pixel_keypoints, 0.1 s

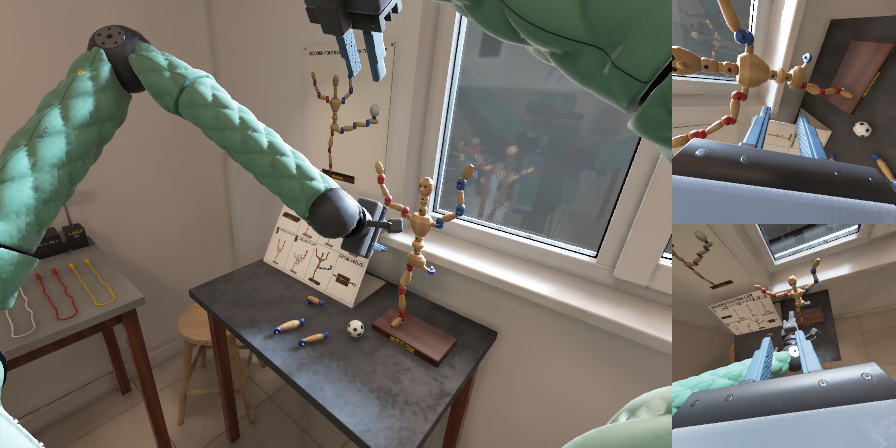R 42 -224 479, 27 48 83, 78 40 -49, 32. L 109 31 750, 55 24 80, -36 93 -3, 37. Camera 630, 2 -92 -39

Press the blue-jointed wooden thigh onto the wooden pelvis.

R507137505514262503544272504 L514504523533545520546513519
